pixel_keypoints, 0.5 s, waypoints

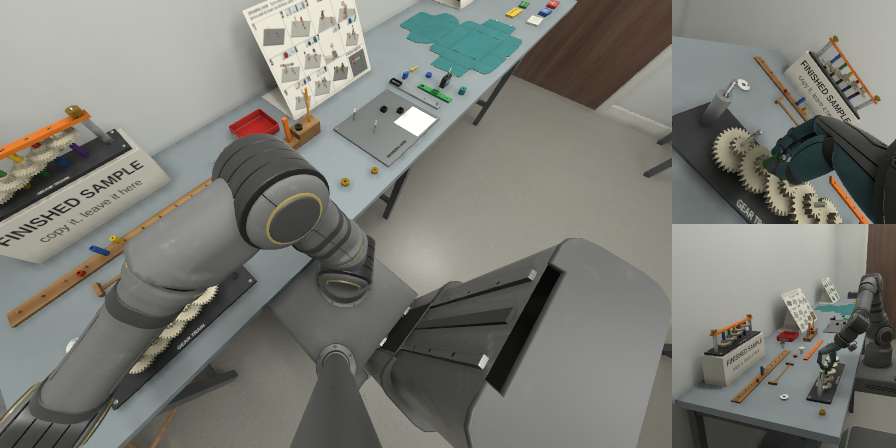R -369 215 422, 0 41 91, -76 -60 26, 6, tips 14 29 104, 21 48 105, 6 47 105. Base. Camera 551, 0 -44 -90

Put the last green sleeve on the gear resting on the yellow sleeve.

R215674424298677441288657446t500497500i500504500m500504500 B500500500
